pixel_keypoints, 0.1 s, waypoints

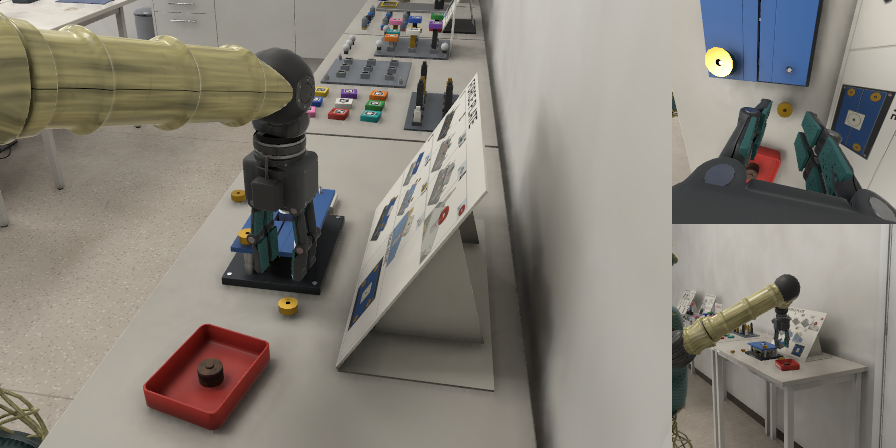R -68 42 820, 0 87 50, 93 18 -31, 42. Base. Camera 1358, 1 -87 -50

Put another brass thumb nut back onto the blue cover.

R446469523428580516472587528 B500500501
